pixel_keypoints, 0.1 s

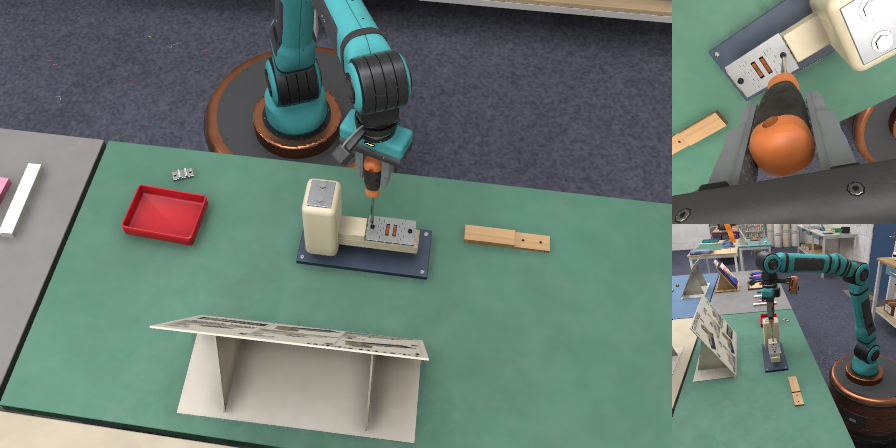R 66 -87 1308, 1 55 83, -89 -37 26, 33. Camera 1295, -2 -55 -83

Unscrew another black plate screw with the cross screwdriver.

R539355501543436498530410504
